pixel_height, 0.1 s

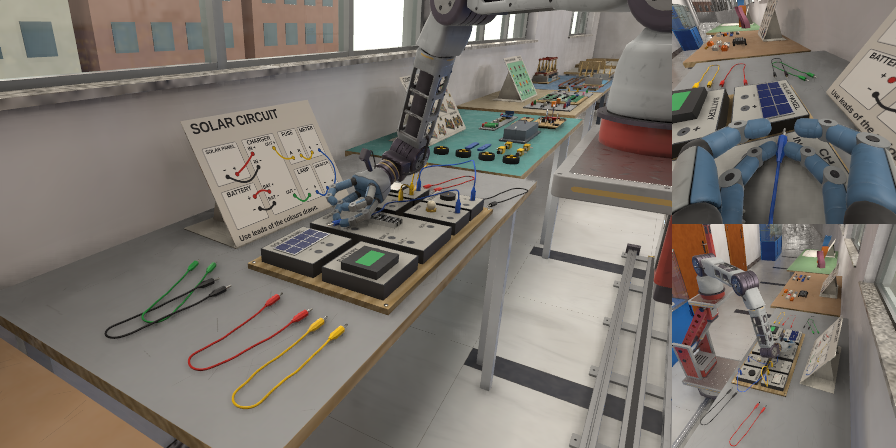R 2 382 1014, -70 39 -61, -66 -1 75, 22, tips 18 -20 130, 18 18 128, -18 7 143, -18 -15 146. Base. Camera 451, 0 37 93, 100 1 0

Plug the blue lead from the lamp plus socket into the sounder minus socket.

R337213067501500500501t500499500i500499500m500488494r500513495 B500500500
